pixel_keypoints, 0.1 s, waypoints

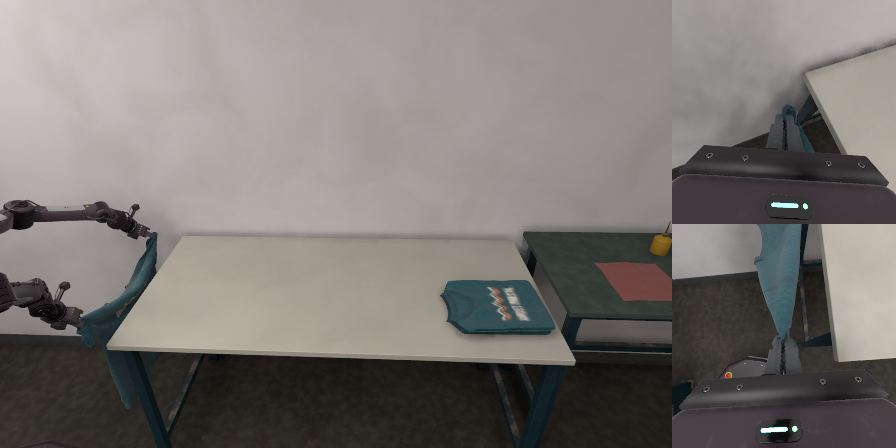R -909 352 1548, 6 50 87, 100 1 -7, 3. L -869 54 2065, 34 34 87, 87 23 -43, 3. Base. Camera 1123, -3 -87 -50

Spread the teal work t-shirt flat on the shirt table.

R225636505243652505246652505 L298507504318520505316519502 B500500500
